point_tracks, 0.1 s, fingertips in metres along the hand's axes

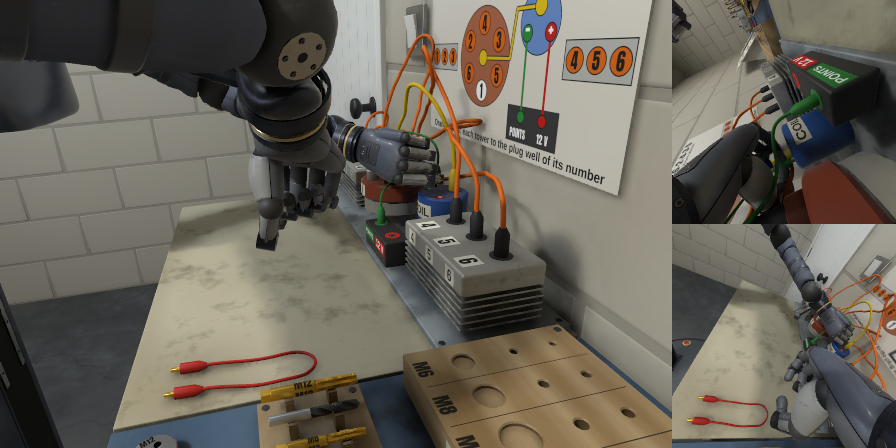R -58 15 445, -11 91 39, 13 -38 92, 12, tips 17 28 106, 17 66 108, 6 44 74, -10 40 66, -21 39 60. L 166 -77 707, 97 13 20, -14 -36 92, 0, tips 17 -36 106, 19 -56 109, 7 -45 63, -10 -44 56, -22 -42 51. Base. Camera 321, -6 -93 -37
0: (284.1, 115.9, 0.398)
1: (271.9, 245.1, 0.430)
2: (280.1, 231.7, 0.460)
3 thumb: (0.017, 0.028, 0.106)
4 index: (0.017, 0.066, 0.108)
5 middle: (0.006, 0.044, 0.074)
6 ring: (-0.010, 0.040, 0.066)
7 little: (-0.021, 0.039, 0.060)
10: (367.7, 161.7, 0.683)
11: (438.5, 172.4, 0.717)
12: (443.1, 175.6, 0.698)
13 thumb: (0.017, -0.036, 0.106)
14 index: (0.019, -0.056, 0.109)
15 middle: (0.007, -0.045, 0.063)
16 ring: (-0.010, -0.044, 0.056)
17 little: (-0.022, -0.042, 0.051)
base: (0.000, 0.000, 0.000)

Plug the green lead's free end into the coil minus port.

0: (284.9, 116.2, 0.398)
1: (272.5, 245.4, 0.430)
2: (280.7, 231.8, 0.460)
3 thumb: (0.017, 0.027, 0.106)
4 index: (0.017, 0.067, 0.108)
5 middle: (0.007, 0.044, 0.074)
6 ring: (-0.010, 0.041, 0.066)
10: (367.7, 163.1, 0.684)
11: (438.4, 173.8, 0.717)
12: (443.0, 177.1, 0.699)
13 thumb: (0.021, -0.059, 0.091)
14 index: (0.024, -0.034, 0.091)
16 ring: (-0.010, -0.044, 0.057)
17 little: (-0.021, -0.042, 0.051)
